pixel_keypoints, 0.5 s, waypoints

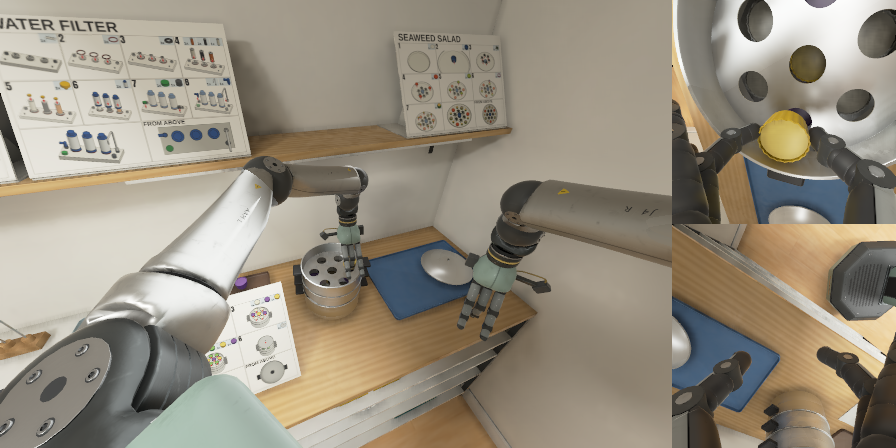R 355 194 568, 0 81 58, -54 49 -68, 62, tips 0 -41 145, 23 100 132, 0 39 146, -23 100 132. L 46 131 802, 4 91 41, -20 -39 90, 42, tips 0 31 145, 23 -94 136, 0 -29 146, -23 -90 139. Base. Head 36 35. Camera 770, 0 -81 -58

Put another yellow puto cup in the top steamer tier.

R658563500640597496636628505t500500500i500503497r500503497 L512509516512547507514558524t500496499i500499499m500506499r500496497 B500500500 E499500
